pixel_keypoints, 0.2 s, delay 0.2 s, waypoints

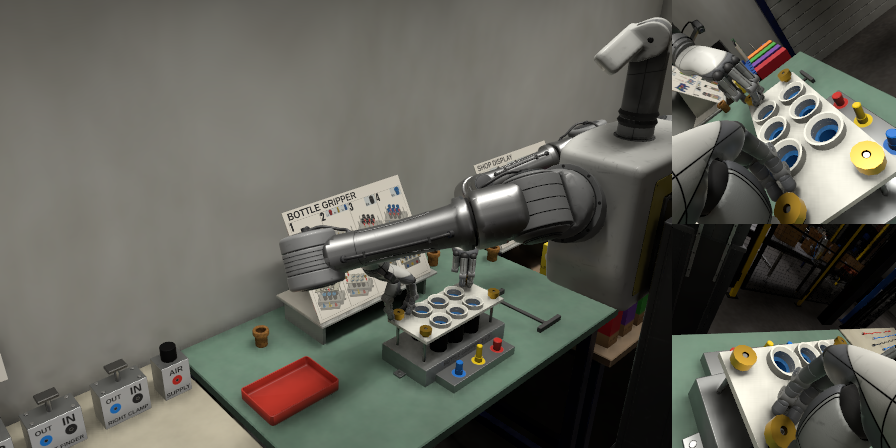R 353 145 1746, 0 90 43, -25 41 -88, 32, tips 15 26 134, 25 75 136, 7 75 136, -11 43 71. L 154 216 1592, 0 91 40, -77 26 -59, 32, tips 15 -27 134, 26 -75 135, 7 -75 135, -11 -44 71. Base. Camera 1016, -1 -91 -42

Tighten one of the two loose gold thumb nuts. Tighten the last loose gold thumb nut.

R632519498623573495634583502t500501500i500500500m500500500r500500500 L563566498563636496562622502t500499500i500500500m500500500r500500500 B500500500
